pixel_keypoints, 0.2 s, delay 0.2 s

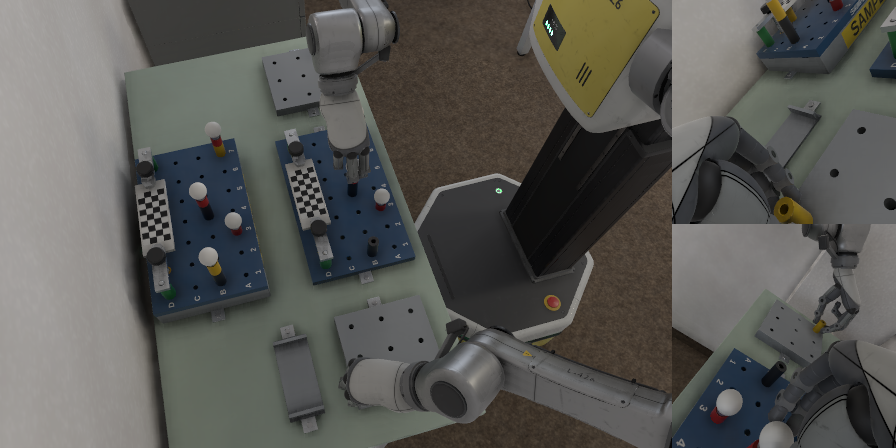R 32 -110 986, 1 46 89, 17 87 -45, 24, tips 15 30 135, 26 71 135, 6 70 135, -11 45 64. L 56 263 873, 0 46 89, 99 15 -8, 13, tips 16 -35 134, 25 -67 135, 7 -62 136, -11 -44 69. Base. Camera 946, 0 -46 -89

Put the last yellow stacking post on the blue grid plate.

R517348500515399496517418503t501508498i499496499m500498499r500500500 L538714501539740502527737501t500497499i500502499m500503499r500499497 B500500500
